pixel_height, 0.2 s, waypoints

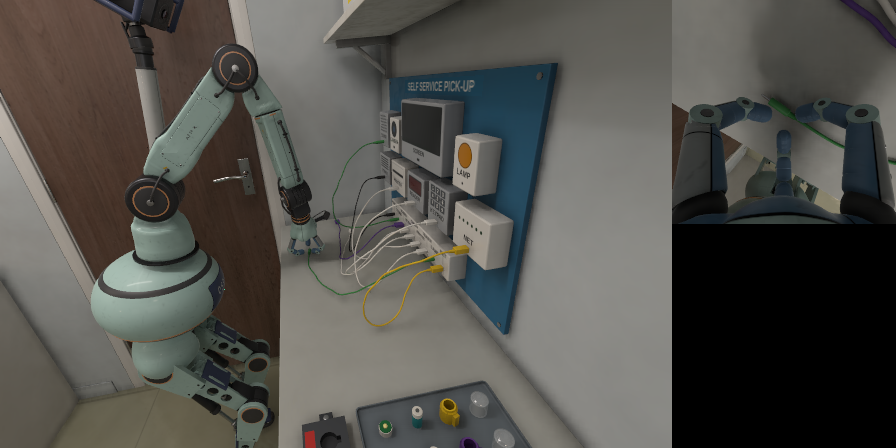R -146 521 939, -1 94 33, 2 33 -94, 29, tips 0 -23 132, 20 11 132, -20 11 133. Base. Camera 539, -4 42 91, 100 9 0

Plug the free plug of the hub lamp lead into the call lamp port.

R308251009500499500501t500500500i500500500m499500500 B500500500
